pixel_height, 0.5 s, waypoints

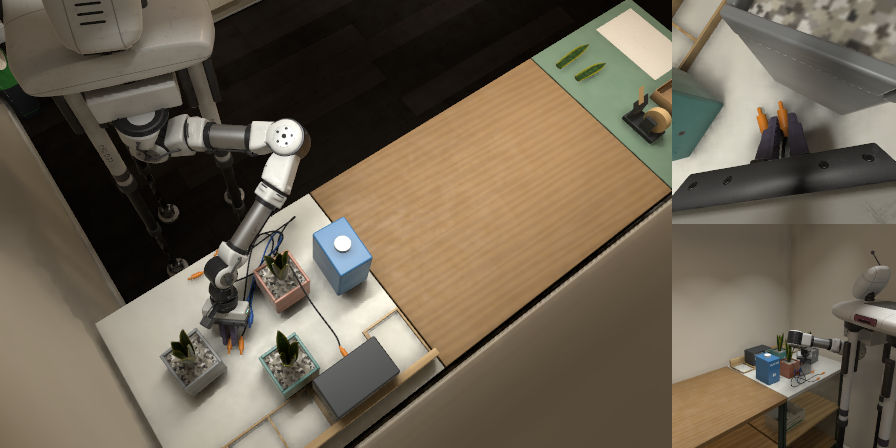R -227 1448 325, 3 83 -55, -99 10 11, 13. Base. Camera 1465, 3 91 42, 100 -4 0

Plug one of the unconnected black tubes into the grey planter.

R209311094516511513488 B500500500
